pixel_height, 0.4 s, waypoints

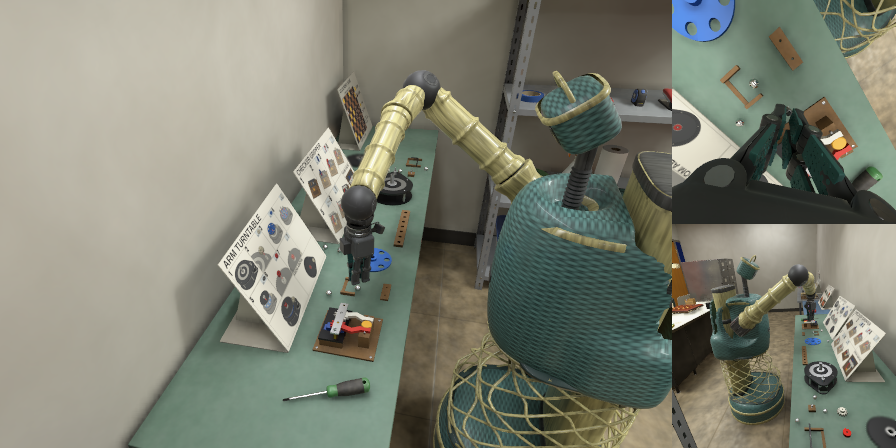R 48 768 946, 1 100 1, 36 0 -93, 8. Base. Camera 885, -1 53 84, 100 2 0

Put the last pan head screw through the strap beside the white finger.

R340291110499469501492 B500500500
